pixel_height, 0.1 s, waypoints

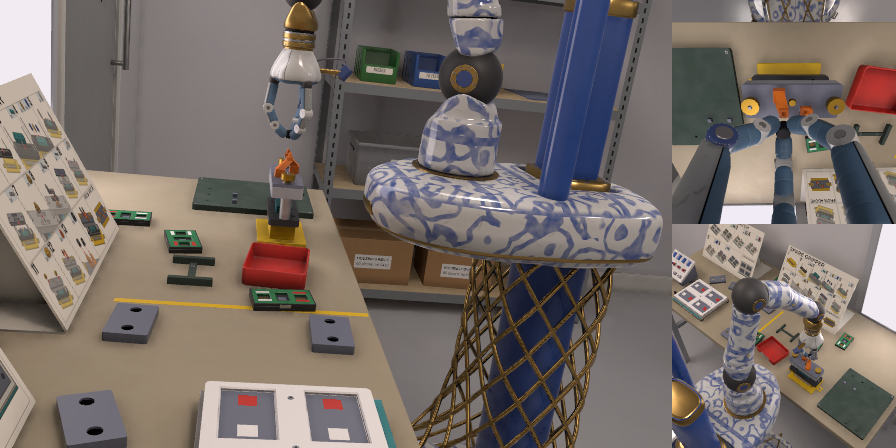R -57 239 1369, 1 100 -1, -40 -1 -92, 10, tips 0 -13 146, 11 6 146, -12 7 146. Base. Camera 426, 3 29 96, 99 -12 0

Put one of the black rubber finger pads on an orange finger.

R289137173500500500490t500506497i492496496m508496496 B500500500
